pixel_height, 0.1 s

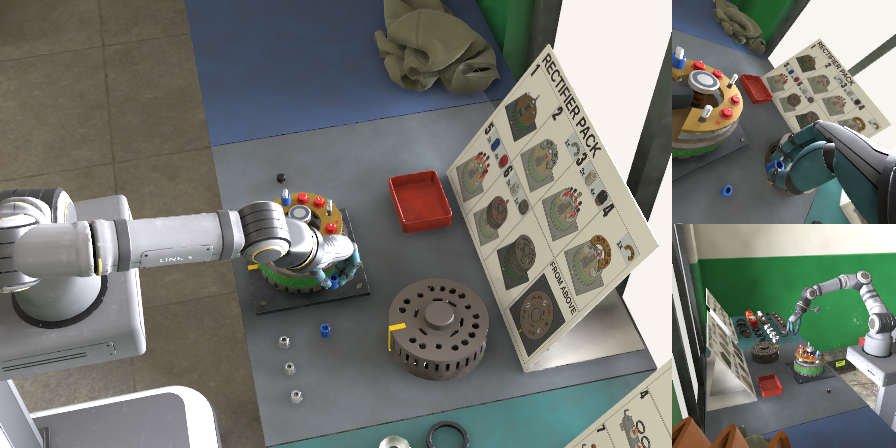R -27 1140 862, 0 100 1, 86 -1 51, 7, tips 13 29 104, 20 49 105, 6 48 105. Base. Camera 1279, -2 76 65, 100 2 0

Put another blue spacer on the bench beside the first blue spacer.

R330310113500499500493t501511496i499493498m500496498
